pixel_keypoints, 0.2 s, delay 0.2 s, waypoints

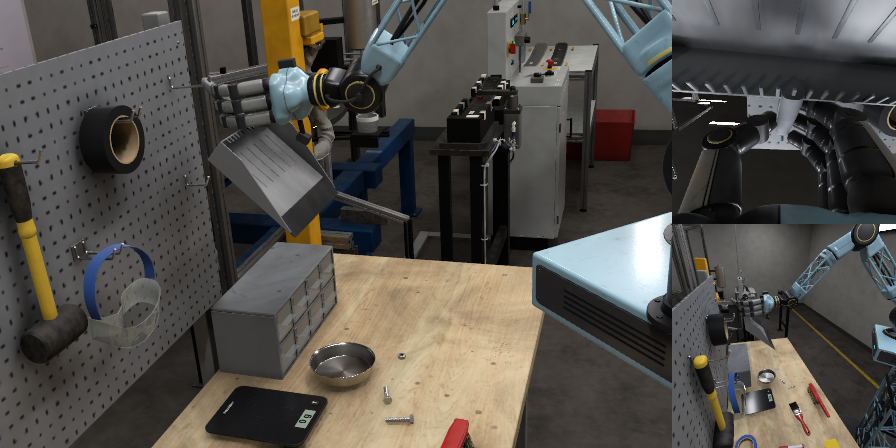R -208 -238 1527, -94 5 33, -29 41 -87, 15, tips 0 -19 175, 30 15 177, 0 20 178, -30 17 177. Camera 1883, -8 -93 -37

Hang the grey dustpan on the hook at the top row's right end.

R443336514388322502383326510t500524489i500491496m500478490r500488496
